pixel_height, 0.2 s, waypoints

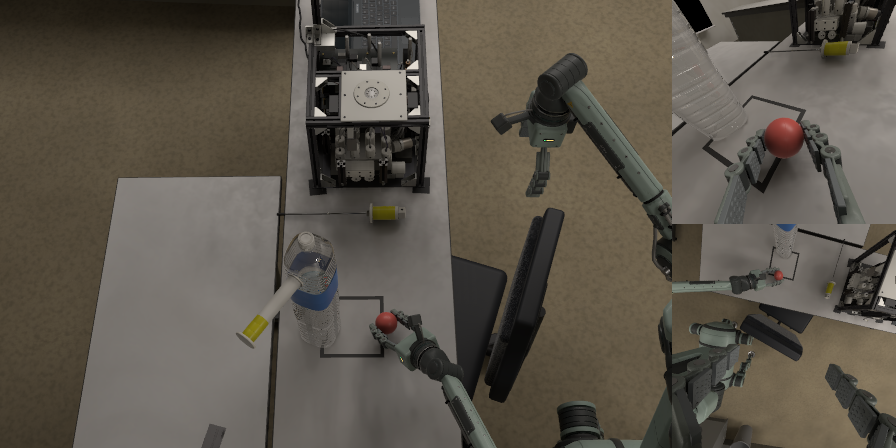R 288 1258 816, -5 100 0, 1 0 100, 116. L 38 1806 739, -47 56 68, 82 0 57, 50. Camera 1854, -4 87 49, 100 4 0

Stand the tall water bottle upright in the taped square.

R501165592500500513460 L387321091501499501490
